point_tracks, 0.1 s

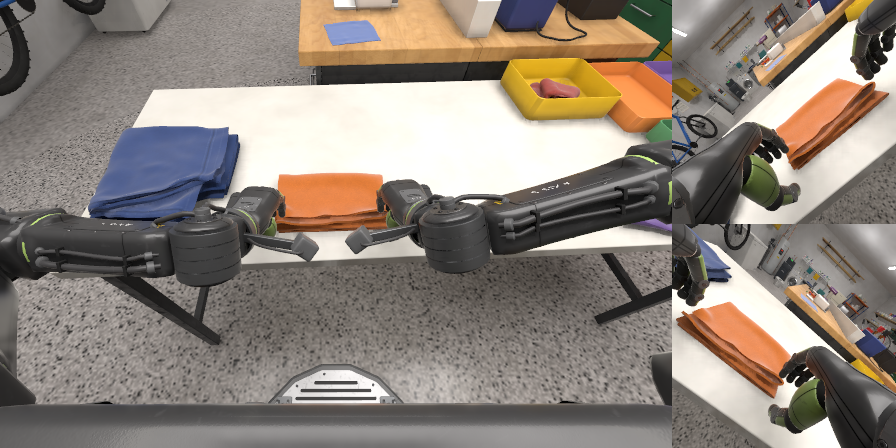R 96 -5 531, -2 38 92, -13 -92 37, 41, tips 15 20 124, 21 76 125, 4 77 125, -12 77 122, -28 78 109. L -112 6 525, 2 38 93, -8 92 -38, 46, tips 15 -17 124, 21 -78 126, 4 -77 125, -13 -76 122, -28 -78 109. Base. Head 0 55. Camera 508, 0 -57 -82
0: (402.0, 188.5, 0.421)
1: (389.8, 235.4, 0.520)
2: (383.2, 205.5, 0.543)
3: (0.015, 0.020, 0.124)
4: (0.021, 0.076, 0.125)
5: (0.004, 0.077, 0.125)
6: (-0.012, 0.077, 0.122)
7: (-0.028, 0.078, 0.109)
10: (256.9, 196.0, 0.414)
11: (271.5, 243.3, 0.512)
12: (277.2, 210.3, 0.537)
13: (0.015, -0.017, 0.124)
14: (0.021, -0.078, 0.126)
15: (0.004, -0.077, 0.125)
16: (-0.013, -0.076, 0.122)
17: (-0.028, -0.078, 0.109)
base: (0.000, 0.000, 0.000)
head: (-0.001, 0.961)

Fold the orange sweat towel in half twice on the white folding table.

0: (402.6, 194.5, 0.428)
1: (387.6, 230.3, 0.537)
2: (382.6, 201.5, 0.551)
3: (0.015, 0.021, 0.124)
4: (0.021, 0.075, 0.125)
5: (0.004, 0.075, 0.125)
6: (-0.012, 0.074, 0.122)
7: (-0.028, 0.076, 0.109)
10: (259.1, 201.5, 0.421)
11: (275.7, 236.5, 0.531)
12: (279.5, 206.4, 0.545)
13: (0.015, -0.020, 0.124)
14: (0.021, -0.076, 0.126)
15: (0.004, -0.075, 0.125)
16: (-0.013, -0.074, 0.122)
17: (-0.028, -0.075, 0.109)
